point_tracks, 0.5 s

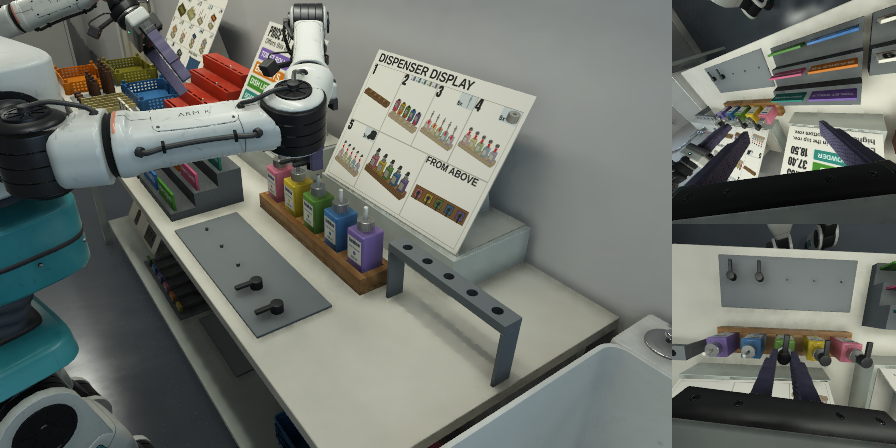R -46 -125 1062, 1 86 51, -46 -45 77, 23. L -355 -326 1245, 60 78 21, -32 0 95, 128. Base. Camera 1445, 0 -86 -51
0: (310.0, 100.0, 1.002)
1: (316.5, 163.6, 1.046)
2: (307.1, 155.8, 1.079)
10: (146.4, 37.5, 1.220)
11: (179.5, 89.0, 1.315)
12: (183.0, 73.2, 1.175)
base: (0.000, 0.000, 0.000)

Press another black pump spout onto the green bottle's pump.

0: (314.7, 104.4, 1.012)
1: (319.0, 164.9, 1.066)
2: (314.0, 161.3, 1.080)
10: (146.4, 37.5, 1.221)
11: (179.5, 89.0, 1.315)
12: (183.0, 73.2, 1.175)
